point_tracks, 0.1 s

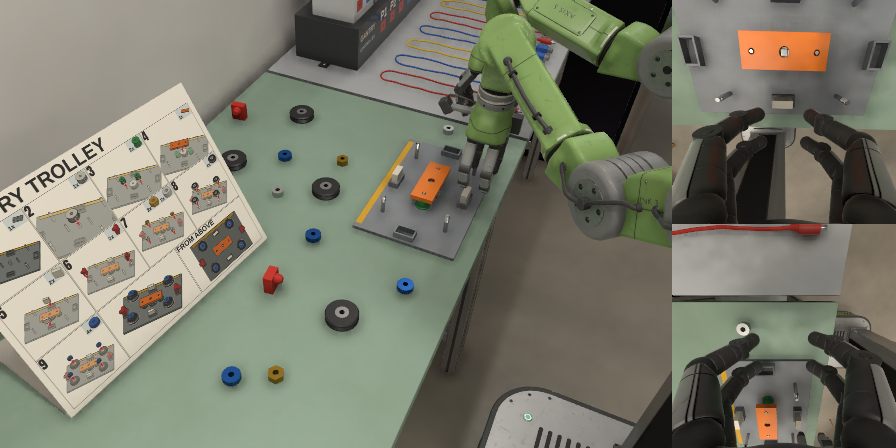R 299 -230 1253, 0 72 70, 91 29 -29, 53, tips 18 -34 146, 18 35 146, -18 34 146, -18 -34 146. L 255 -89 1107, 0 72 69, 44 -62 65, 42, tips 18 29 147, 18 -30 147, -18 -28 147, -18 29 146. Base. Camera 785, 0 -72 -69
0: (494.8, 54.3, 1.169)
1: (466.2, 104.2, 1.263)
2: (502.1, 112.8, 1.242)
3: (0.018, -0.034, 0.146)
4: (0.018, 0.035, 0.146)
5: (-0.018, 0.034, 0.146)
6: (-0.018, -0.034, 0.146)
10: (490.8, 116.1, 1.024)
11: (483.8, 163.2, 1.128)
12: (473.7, 183.2, 1.087)
13: (0.018, 0.029, 0.147)
14: (0.018, -0.030, 0.147)
15: (-0.018, -0.028, 0.147)
16: (-0.018, 0.029, 0.146)
base: (0.000, 0.000, 0.000)

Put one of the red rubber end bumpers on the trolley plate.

0: (495.5, 54.2, 1.169)
1: (466.8, 104.1, 1.263)
2: (502.7, 112.7, 1.241)
5: (-0.018, 0.035, 0.146)
6: (-0.018, -0.035, 0.146)
10: (491.3, 115.7, 1.024)
11: (484.2, 162.9, 1.127)
12: (474.2, 182.8, 1.086)
13: (0.018, 0.029, 0.146)
15: (-0.018, -0.029, 0.147)
16: (-0.018, 0.028, 0.147)
base: (0.005, 0.001, 0.000)
